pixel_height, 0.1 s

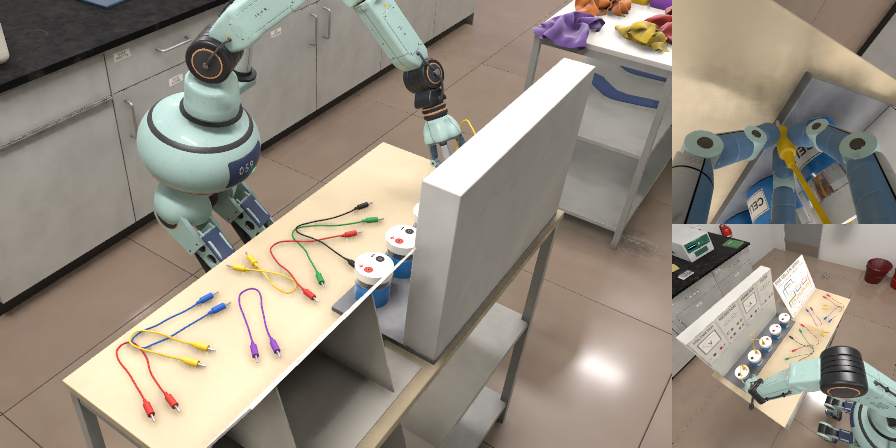R 315 944 1430, 36 85 -39, 67 -52 -52, 8, tips 0 -13 144, 10 5 144, -10 5 144. Base. Camera 984, 1 61 79, 100 -2 0

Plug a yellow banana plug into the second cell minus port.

R453167060497494504492t500509494i485493492m514493491 B500500500
